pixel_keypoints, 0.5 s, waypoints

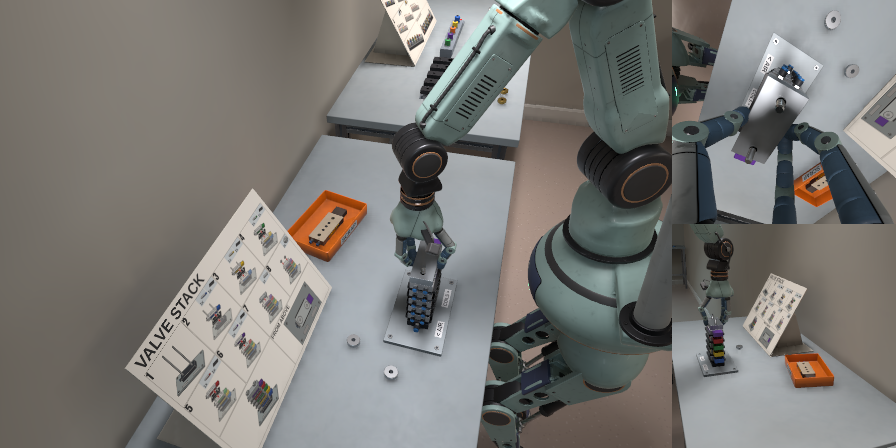R 154 67 974, 8 73 68, -94 -17 29, 25, tips 0 -49 146, 5 4 146, -4 4 146. Base. Camera 887, -6 -73 -68

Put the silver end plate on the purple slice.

R579482501596555497560544505t500481499i507503501m491503501
